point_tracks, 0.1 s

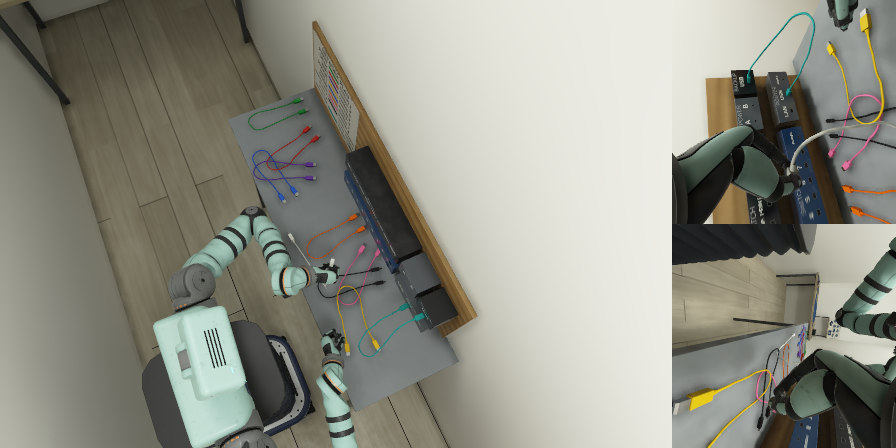R 14 358 1603, 54 -17 83, -63 -73 26, 0, tips 13 32 105, 14 47 106, 5 36 63. L -14 130 1558, 20 -39 90, -95 -29 8, 2, tips 14 -28 104, 13 -47 105, 5 -38 53. Base. Camera 2576, 2 -35 -94
0: (318.1, 350.7, 1.504)
1: (341.5, 338.9, 1.601)
2: (337.5, 333.9, 1.606)
3: (0.013, 0.032, 0.105)
4: (0.014, 0.047, 0.106)
5: (0.005, 0.036, 0.063)
10: (321.9, 284.7, 1.450)
11: (327.2, 264.2, 1.559)
12: (334.0, 266.4, 1.557)
13: (0.014, -0.028, 0.104)
14: (0.013, -0.047, 0.105)
15: (0.005, -0.038, 0.053)
base: (0.000, 0.000, 0.000)

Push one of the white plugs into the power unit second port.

0: (318.1, 350.6, 1.504)
1: (341.5, 338.8, 1.601)
2: (337.5, 333.8, 1.606)
4: (0.014, 0.046, 0.106)
5: (0.005, 0.037, 0.063)
10: (318.8, 281.8, 1.421)
11: (328.2, 262.2, 1.529)
12: (334.2, 264.9, 1.526)
13: (0.015, -0.041, 0.100)
14: (0.016, -0.035, 0.100)
15: (0.005, -0.037, 0.053)
